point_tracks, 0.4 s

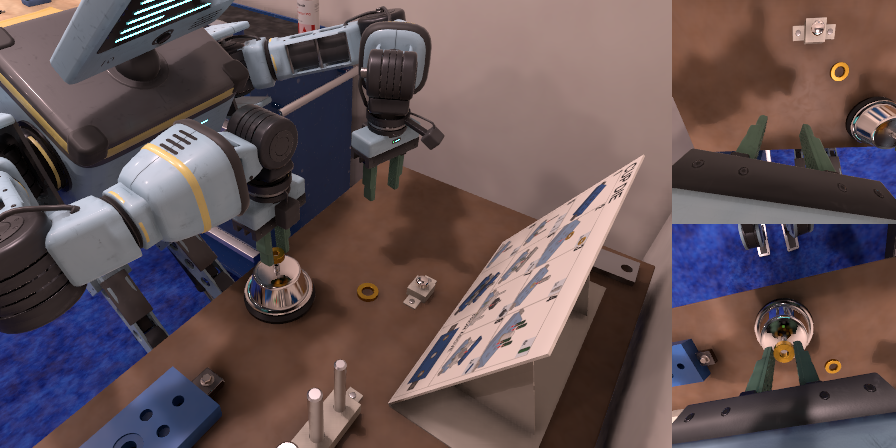R -98 43 754, -1 76 65, 58 -53 62, 27. L 81 -66 840, -1 75 66, -79 40 -46, 46. Base. Camera 638, 0 -75 -66
0: (267.3, 189.7, 0.675)
1: (263.9, 258.4, 0.739)
2: (283.5, 241.7, 0.768)
10: (385.9, 126.1, 0.761)
11: (366.5, 192.8, 0.825)
12: (394.3, 179.4, 0.855)
base: (0.000, 0.000, 0.000)

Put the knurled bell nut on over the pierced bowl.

0: (267.9, 192.4, 0.678)
1: (270.3, 255.7, 0.750)
2: (278.6, 248.6, 0.763)
10: (385.8, 126.1, 0.761)
11: (366.4, 192.7, 0.824)
12: (394.2, 179.3, 0.855)
